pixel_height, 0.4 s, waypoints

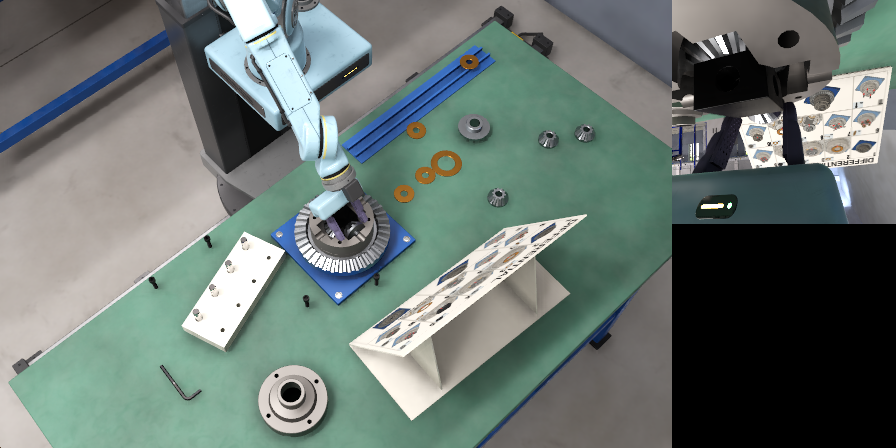R -4 1345 775, 40 80 -45, 75 0 66, 51. Base. Camera 1453, -3 87 49, 100 4 0

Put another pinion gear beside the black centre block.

R361211131508497508500
